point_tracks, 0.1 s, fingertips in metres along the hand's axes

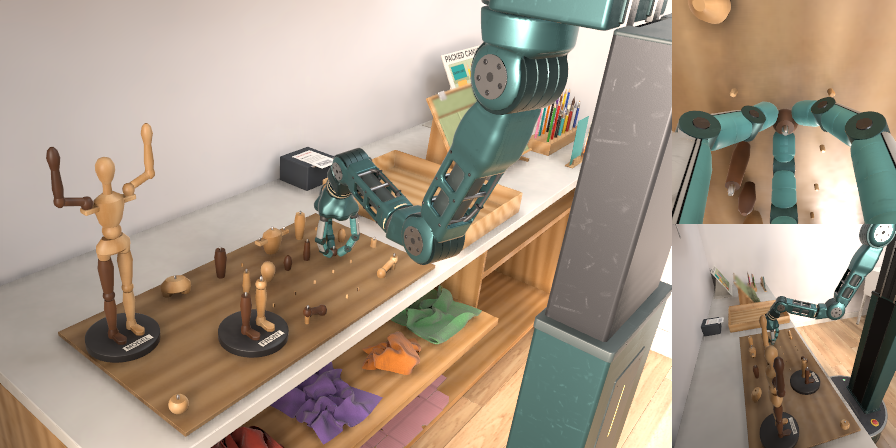R -5 56 1519, -6 89 46, 34 45 -83, 14, tips 0 -14 152, 14 8 152, -14 8 152. Base. Camera 785, 6 -89 -46
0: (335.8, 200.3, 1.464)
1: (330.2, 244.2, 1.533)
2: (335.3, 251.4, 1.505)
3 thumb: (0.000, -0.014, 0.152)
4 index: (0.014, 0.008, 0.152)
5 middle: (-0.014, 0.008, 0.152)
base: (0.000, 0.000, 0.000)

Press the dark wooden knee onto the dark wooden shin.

0: (333.4, 190.7, 1.437)
1: (328.9, 237.4, 1.500)
2: (332.0, 241.6, 1.484)
3 thumb: (0.000, 0.002, 0.143)
4 index: (-0.007, -0.004, 0.138)
5 middle: (0.007, -0.004, 0.139)
